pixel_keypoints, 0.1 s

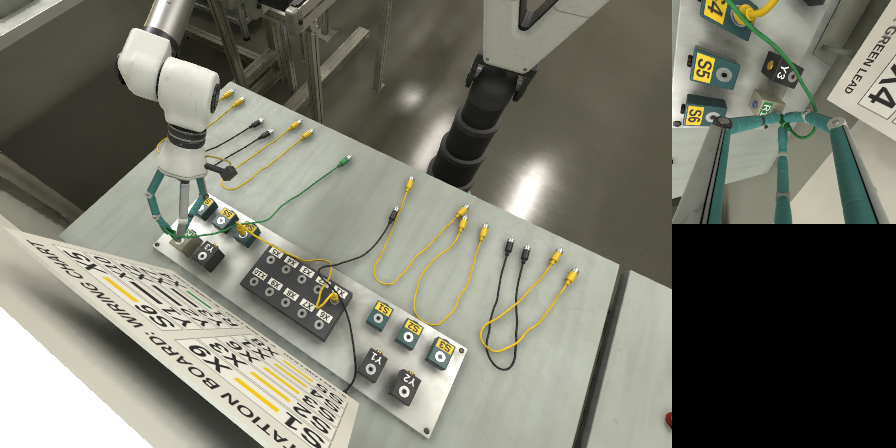R -329 15 671, -35 78 52, -51 31 -80, 11, tips 0 -13 199, 9 1 199, -13 5 201. Base. Camera 688, -2 -46 -89

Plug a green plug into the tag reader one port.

R347438506345508499337513512t500500500i489501497m513495495 B500500500
